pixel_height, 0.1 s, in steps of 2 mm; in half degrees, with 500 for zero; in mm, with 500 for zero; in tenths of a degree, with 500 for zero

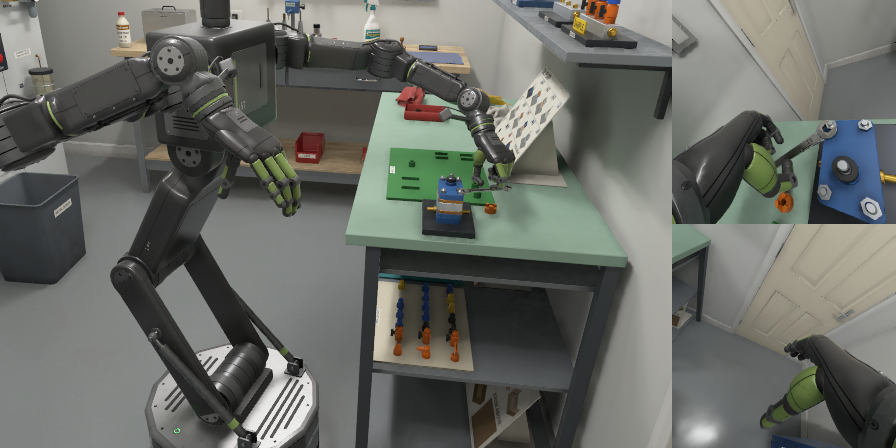R -109 352 797, 0 100 -1, 94 -1 -34, 96, tips 15 -12 123, 21 106 124, 4 106 125, -13 107 122, -28 104 102. L 380 538 1296, -4 99 -13, -48 10 87, 14, tips 17 -26 107, 17 -67 108, 7 -43 72, -10 -40 66, -21 -38 58. Base. Camera 1489, 1 44 90, 100 -2 0

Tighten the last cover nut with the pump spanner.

L485188476496499502501t499499499i500500500m500500502r500500500l500499501 B500500500
